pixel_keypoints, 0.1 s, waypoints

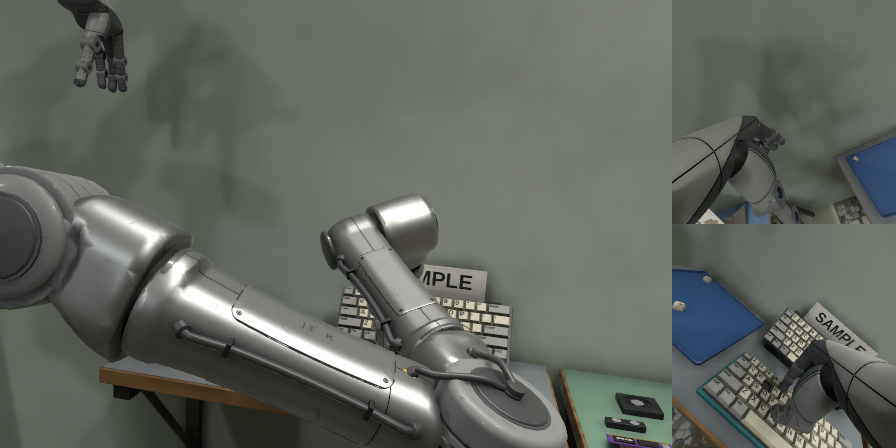R 69 187 922, -6 98 17, 10 -16 98, 11, tips 15 31 134, 17 69 136, 7 47 80, -11 44 71. L -372 -228 978, -7 98 17, -5 17 -98, 104, tips 9 10 133, 25 -112 135, 6 -113 135, -11 -113 131. Base. Camera 407, 6 -98 -17

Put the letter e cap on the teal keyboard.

R447549568445662566441651568t499499500i500501499m500500500r500500499 L267169500250282500283290500 B500500500
